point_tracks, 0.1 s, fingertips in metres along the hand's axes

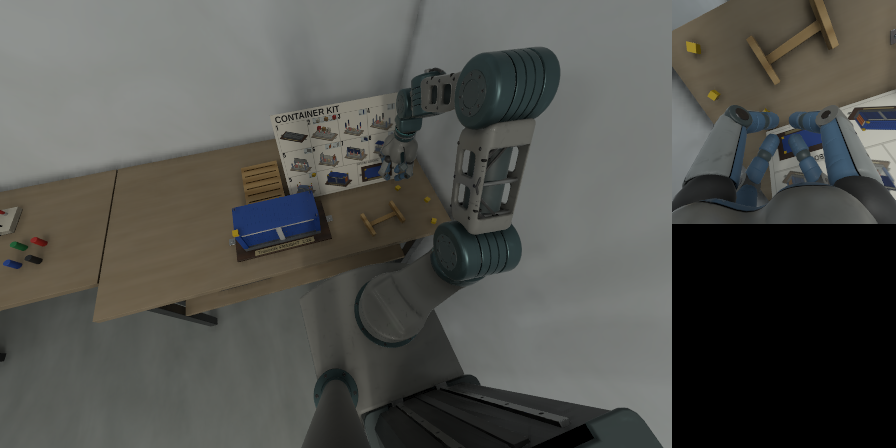R 191 -174 848, 0 48 88, -64 -67 36, 25, tips 0 -22 157, 22 0 157, 0 22 158, -23 0 158. Base. Head -17 62. Camera 786, 0 -47 -88
0: (399.8, 144.7, 0.742)
1: (396.5, 175.5, 0.839)
2: (386.8, 167.5, 0.856)
3 thumb: (0.000, -0.022, 0.157)
4 index: (0.022, 0.000, 0.157)
5 middle: (0.000, 0.022, 0.158)
6 ring: (-0.023, 0.000, 0.158)
base: (0.000, 0.000, 0.000)
head: (-0.295, 1.081)

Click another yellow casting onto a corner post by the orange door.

0: (409.2, 146.2, 0.771)
1: (405.3, 175.5, 0.868)
2: (395.5, 167.9, 0.885)
6 ring: (-0.022, 0.000, 0.157)
